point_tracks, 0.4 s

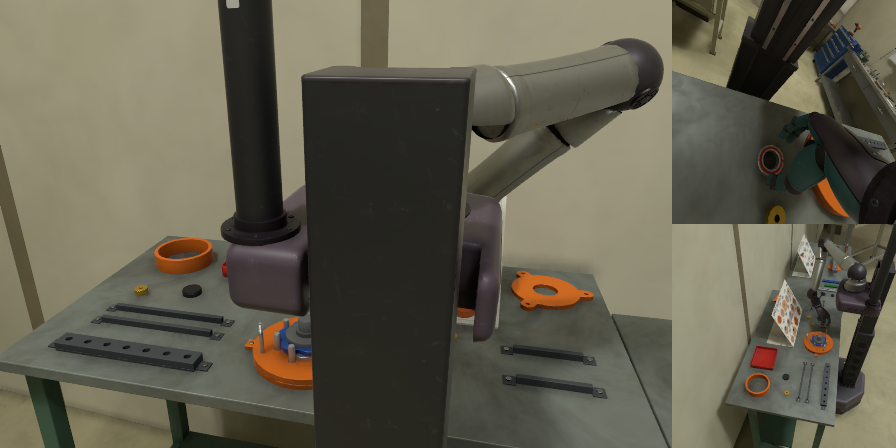R 127 221 917, 1 93 37, -66 28 -70, 58, tips 15 10 124, 23 84 125, 6 83 125, -10 40 66, -21 39 60. Base. Camera 586, -1 -93 -36
0: (411.0, 289.3, 0.873)
1: (420.5, 340.5, 0.944)
2: (395.3, 360.9, 0.889)
3: (0.015, 0.010, 0.124)
4: (0.023, 0.084, 0.125)
5: (0.006, 0.083, 0.125)
6: (-0.010, 0.040, 0.066)
7: (-0.021, 0.039, 0.060)
base: (0.000, 0.000, 0.000)

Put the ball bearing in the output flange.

0: (411.4, 292.9, 0.875)
1: (420.9, 343.6, 0.947)
2: (395.7, 364.3, 0.891)
